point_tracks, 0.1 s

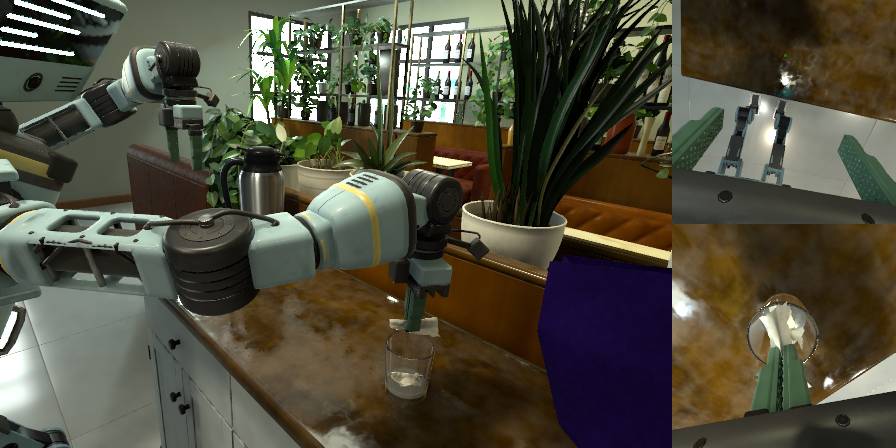R 123 157 640, -6 95 32, 21 32 -92, 2. L -339 -142 893, -4 95 31, 68 25 -69, 110. Camera 476, 4 -95 -31
0: (420.8, 251.6, 0.602)
1: (408.7, 316.9, 0.650)
2: (414.0, 324.4, 0.629)
10: (179.9, 103.9, 0.856)
11: (196.8, 164.0, 0.848)
12: (172.8, 155.8, 0.938)

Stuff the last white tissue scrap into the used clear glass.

0: (420.5, 252.8, 0.603)
1: (408.2, 317.4, 0.652)
2: (414.3, 326.1, 0.629)
